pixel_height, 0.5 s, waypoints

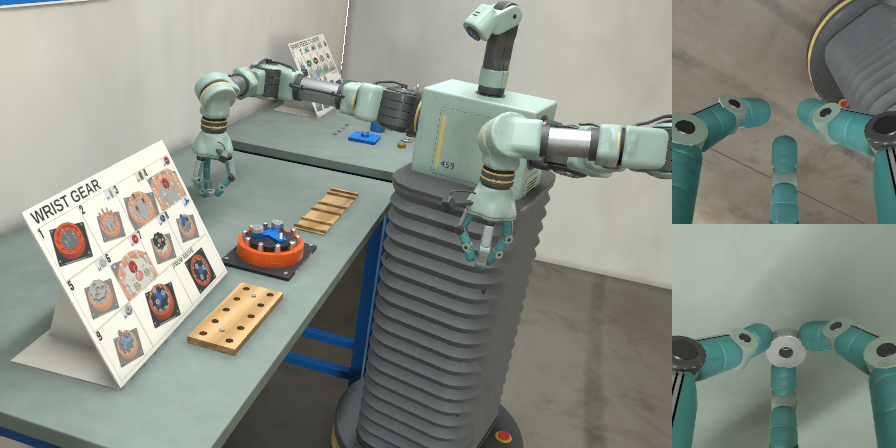R -239 601 1542, -1 100 0, -100 -1 8, 20, tips 0 -17 146, 17 10 146, -15 8 146. L 331 535 1160, 0 100 0, -76 0 66, 21, tips 0 18 146, 16 -9 147, -16 -9 147. Base. Camera 676, 4 39 92, 99 -11 0

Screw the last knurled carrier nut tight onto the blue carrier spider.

R243202092500445498485t500509496i489494495m512493494 L479257141500500500499t500500500i500500500m499500500 B500500500
